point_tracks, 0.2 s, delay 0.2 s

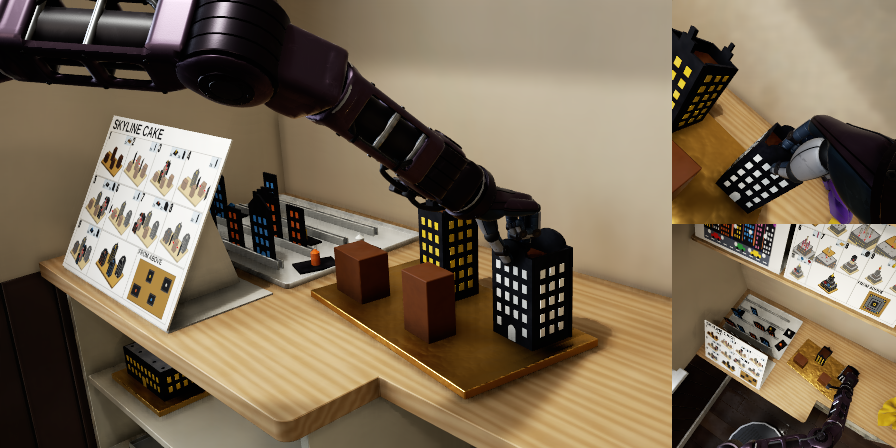R 221 37 967, 29 86 42, 76 -47 44, 1, tips 13 32 105, 20 46 105, 5 45 105, -9 34 50, -18 34 45. Base. Camera 486, -8 -95 -31
0: (490.9, 168.1, 0.916)
1: (504.9, 256.5, 0.962)
2: (515.8, 248.5, 0.971)
3: (0.013, 0.032, 0.105)
4: (0.020, 0.046, 0.105)
5: (0.005, 0.045, 0.105)
6: (-0.009, 0.034, 0.050)
7: (-0.018, 0.034, 0.045)
base: (0.000, 0.000, 0.000)

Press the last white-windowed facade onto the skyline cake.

0: (492.7, 167.2, 0.918)
1: (506.8, 255.5, 0.964)
2: (517.3, 247.7, 0.973)
3: (0.013, 0.041, 0.103)
4: (0.019, 0.044, 0.105)
5: (0.005, 0.040, 0.103)
6: (-0.009, 0.035, 0.050)
7: (-0.017, 0.034, 0.045)
